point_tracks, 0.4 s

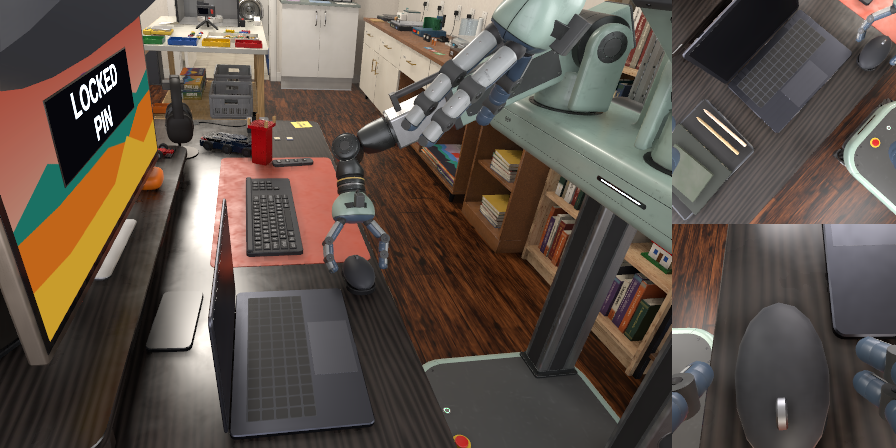R 45 81 942, 8 98 -19, -98 4 -20, 88, tips 0 -53 146, 12 52 147, -12 52 147. L 128 -110 476, -45 66 60, 63 -24 73, 126, tips 0 75 145, 12 -74 147, -12 -74 147. Camera 578, 7 -86 -50
0: (351.9, 205.5, 0.964)
1: (382.1, 260.9, 0.952)
2: (331.1, 263.9, 0.931)
3: (0.000, -0.053, 0.146)
4: (0.012, 0.052, 0.147)
5: (-0.012, 0.052, 0.147)
10: (540.9, 8.3, 0.404)
11: (485.8, 112.7, 0.530)
12: (423.4, 123.3, 0.423)
13: (0.000, 0.075, 0.145)
14: (0.012, -0.074, 0.147)
15: (-0.012, -0.074, 0.147)

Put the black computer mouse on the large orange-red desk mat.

0: (351.6, 210.3, 0.970)
1: (381.8, 265.3, 0.958)
2: (330.8, 268.5, 0.937)
3: (0.000, -0.053, 0.145)
10: (540.9, 8.3, 0.404)
11: (485.8, 112.7, 0.530)
12: (423.4, 123.2, 0.423)
